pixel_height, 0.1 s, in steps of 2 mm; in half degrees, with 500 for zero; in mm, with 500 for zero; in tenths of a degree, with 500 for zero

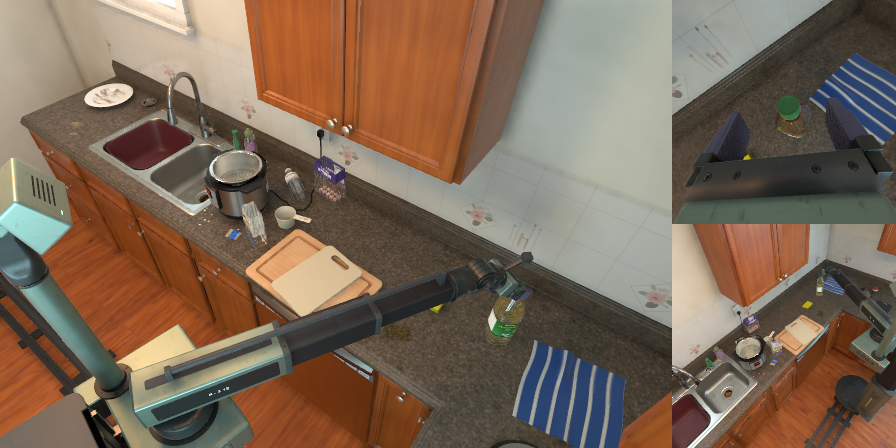R 518 1039 787, 75 59 32, 39 0 -92, 94. Base. Camera 2273, 0 71 70, 100 0 0

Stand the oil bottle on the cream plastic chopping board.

R510285604501500498500 B500500500
